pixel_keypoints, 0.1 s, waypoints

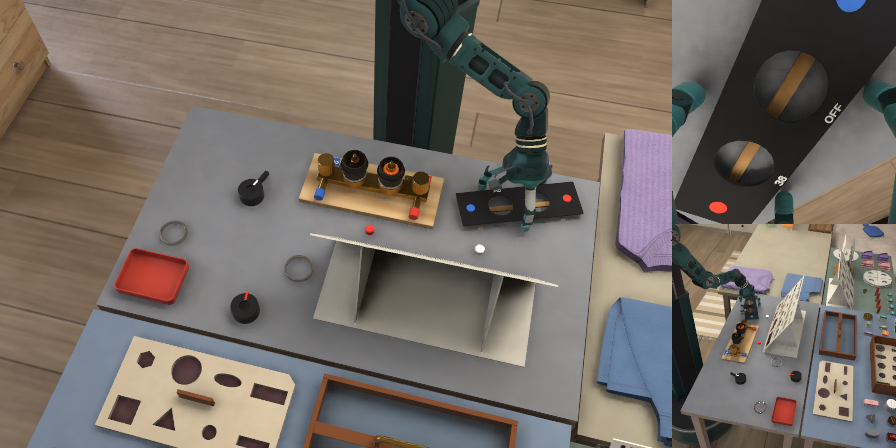R 392 -61 1550, 3 52 85, -10 -85 52, 136, tips 0 -76 152, 66 38 153, -66 38 153. Base. Camera 1321, -3 -52 -85

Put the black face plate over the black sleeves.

R690408500686500501672415499t500500500i499499500m500500500 B500500500
